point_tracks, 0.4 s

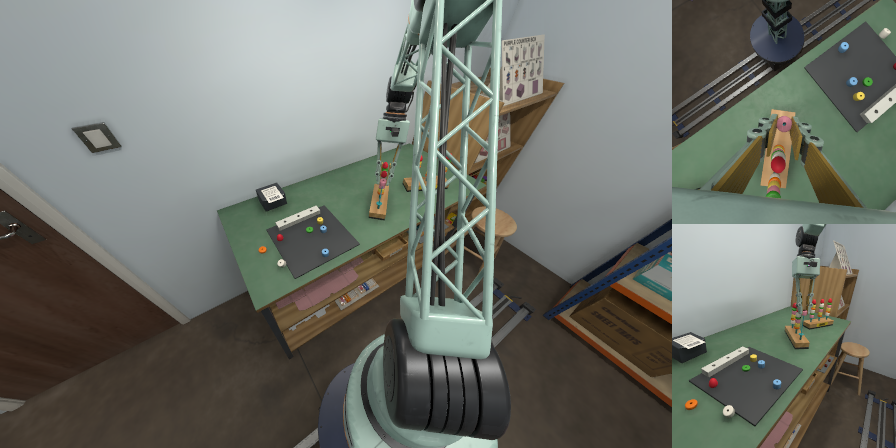R 211 -199 992, -7 87 49, -98 -16 15, 26. Camera 785, 0 -69 -72
0: (387.6, 150.1, 0.933)
1: (387.8, 178.6, 0.989)
2: (377.5, 177.3, 0.996)

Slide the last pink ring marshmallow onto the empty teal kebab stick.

0: (387.2, 152.0, 0.940)
1: (387.0, 180.1, 0.996)
2: (377.6, 178.9, 1.002)
